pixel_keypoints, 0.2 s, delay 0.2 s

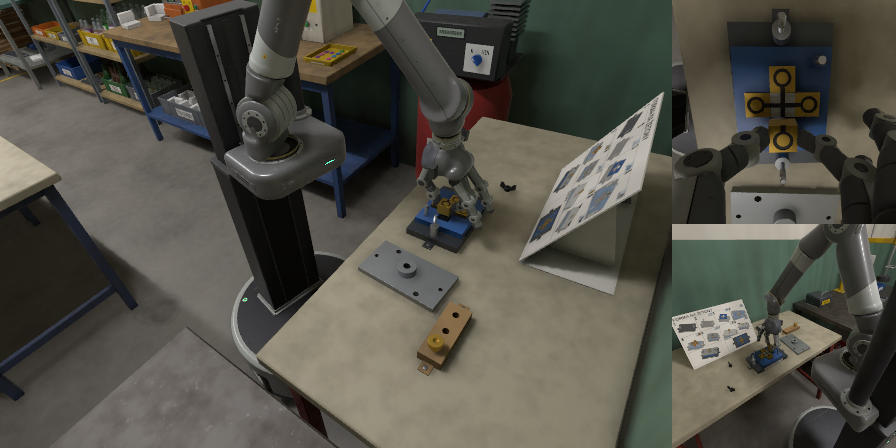R 274 -56 987, 19 69 70, 75 35 -56, 26, tips 0 -27 176, 30 95 176, 0 22 178, -30 97 176. Base. Camera 725, -10 -74 -66

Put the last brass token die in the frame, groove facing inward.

R608413507602468502613473511t500520493i500500500m500472488r500500500 B500500500
